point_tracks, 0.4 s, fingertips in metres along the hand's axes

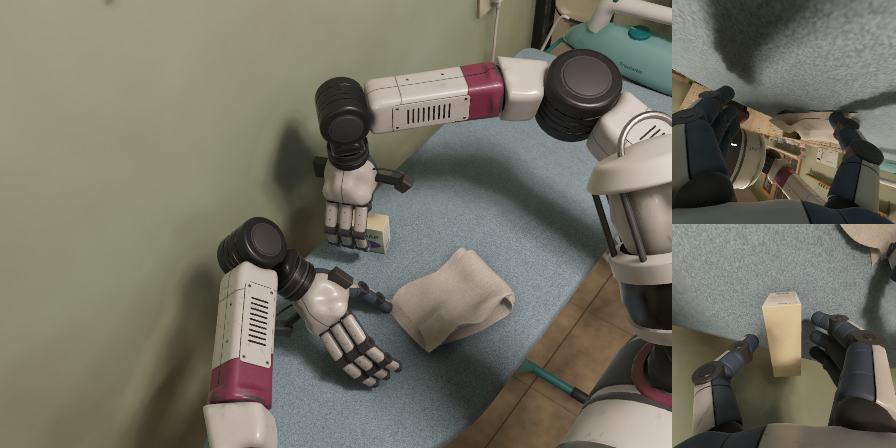R 37 -3 1142, 12 64 76, -31 75 -59, 61, tips 0 -40 145, 23 39 147, 0 39 146, -23 39 146. L 66 162 1022, 76 55 35, 8 -62 78, 109, tips 0 64 145, 23 -63 147, 0 -63 147, -23 -63 147. Camera 1796, -11 -64 -76
0: (350.0, 168.9, 1.051)
1: (365.0, 202.8, 1.165)
2: (350.4, 240.2, 1.118)
3 thumb: (0.000, -0.040, 0.145)
4 index: (0.023, 0.039, 0.147)
5 middle: (0.000, 0.039, 0.146)
6 ring: (-0.023, 0.039, 0.146)
10: (316.4, 292.9, 0.980)
11: (381.9, 303.9, 1.073)
12: (379.0, 370.5, 0.972)
13 thumb: (0.000, 0.064, 0.145)
14 index: (0.023, -0.063, 0.147)
15 middle: (0.000, -0.063, 0.147)
16 ring: (-0.023, -0.063, 0.147)

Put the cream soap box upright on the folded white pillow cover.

0: (350.5, 171.2, 1.055)
1: (364.5, 206.6, 1.167)
2: (351.5, 240.2, 1.124)
3 thumb: (0.000, -0.035, 0.145)
4 index: (0.023, 0.034, 0.147)
5 middle: (0.000, 0.033, 0.146)
6 ring: (-0.023, 0.033, 0.146)
10: (316.9, 293.4, 0.981)
11: (382.1, 305.2, 1.074)
12: (379.3, 371.2, 0.972)
14 index: (0.023, -0.063, 0.146)
